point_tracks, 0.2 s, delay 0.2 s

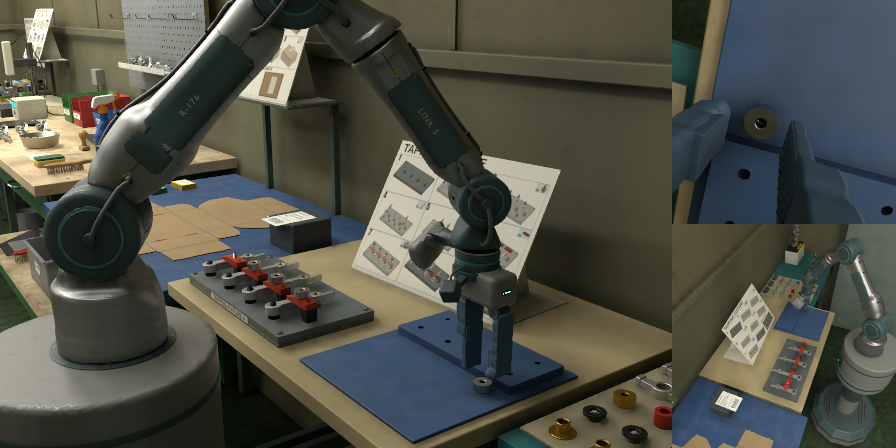R 204 201 1140, 2 96 28, -54 -22 81, 40. Base. Camera 560, -3 -96 -28
0: (475.4, 282.4, 1.107)
1: (487.4, 366.2, 1.116)
2: (459.5, 351.4, 1.165)
base: (0.000, 0.000, 0.000)

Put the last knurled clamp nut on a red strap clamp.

0: (475.5, 284.9, 1.108)
1: (487.5, 368.6, 1.117)
2: (459.6, 353.7, 1.165)
